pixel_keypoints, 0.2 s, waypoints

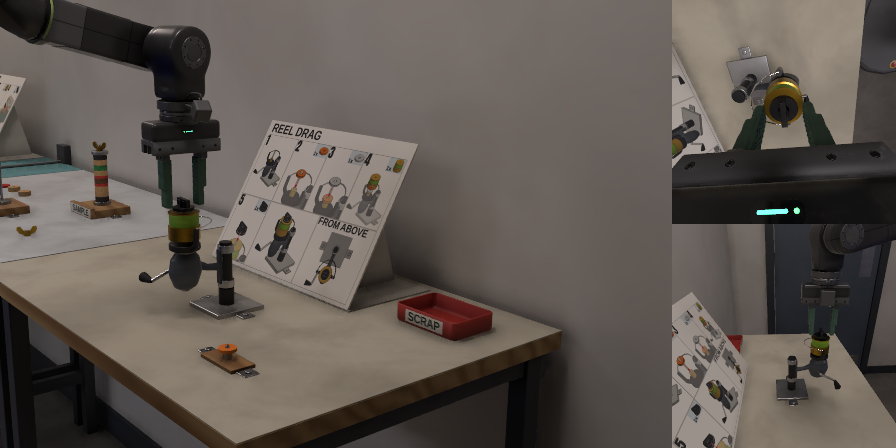R -237 -40 1346, -1 97 23, -82 12 -56, 42. Camera 469, 1 -97 -23

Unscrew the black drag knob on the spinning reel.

R345345500354459492341462508
